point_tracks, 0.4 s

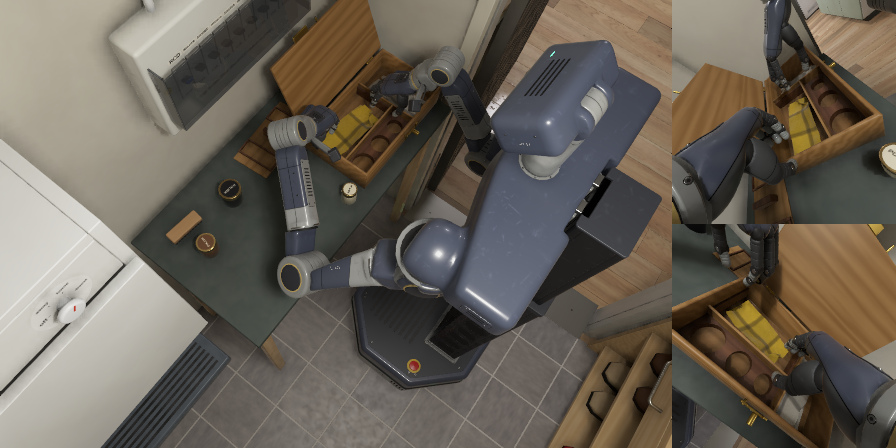R 152 -300 1369, 7 41 91, -88 -40 24, 51, tips 21 40 124, 21 106 124, 4 107 125, -13 107 122, -28 103 103. L -30 -221 1325, -1 26 97, -55 81 -22, 35, tips 16 -23 124, 21 -73 125, 4 -74 125, -13 -75 122, -27 -77 110. Base. Camera 2120, 3 -36 -93
0: (394.3, 78.9, 1.260)
1: (405.0, 113.8, 1.360)
2: (380.3, 104.4, 1.377)
3: (0.021, 0.040, 0.124)
4: (0.021, 0.106, 0.124)
5: (0.004, 0.107, 0.125)
6: (-0.013, 0.107, 0.122)
7: (-0.028, 0.103, 0.103)
10: (322.7, 114.6, 1.209)
11: (317.3, 144.6, 1.319)
12: (329.1, 128.0, 1.331)
13: (0.016, -0.023, 0.124)
14: (0.021, -0.073, 0.125)
15: (0.004, -0.074, 0.125)
16: (-0.013, -0.075, 0.122)
17: (-0.027, -0.077, 0.110)
base: (0.000, 0.000, 0.000)

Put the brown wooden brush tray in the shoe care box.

0: (394.3, 78.9, 1.260)
1: (405.0, 113.8, 1.360)
2: (380.3, 104.3, 1.378)
5: (0.003, 0.106, 0.125)
7: (-0.028, 0.105, 0.102)
10: (294.6, 122.8, 1.208)
11: (290.6, 151.2, 1.319)
12: (303.6, 132.7, 1.331)
13: (0.015, -0.019, 0.124)
14: (0.021, -0.074, 0.125)
